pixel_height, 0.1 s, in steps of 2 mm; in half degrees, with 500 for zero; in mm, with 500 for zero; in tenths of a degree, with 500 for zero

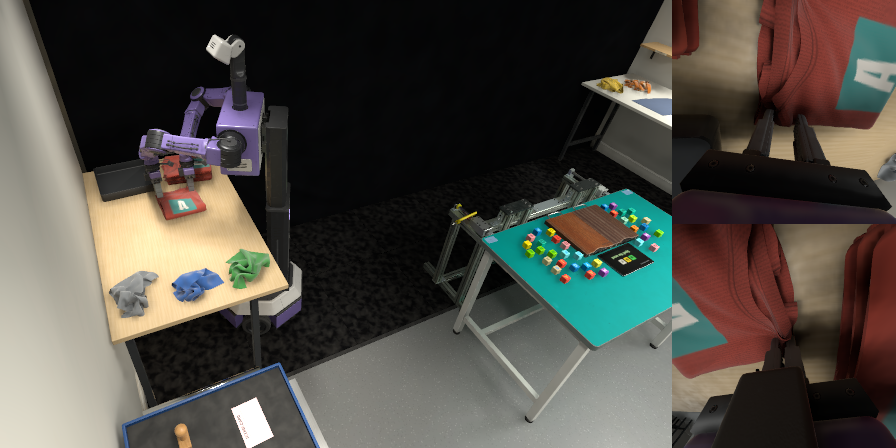R -620 1399 1836, 6 99 -15, -40 16 90, 8. L -752 1385 1753, 15 95 -28, 46 -32 -83, 30. Base. Camera 2219, 5 65 76, 100 -8 0

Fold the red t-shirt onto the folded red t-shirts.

R190187408501500500497 L158193416495500497500 B500500500
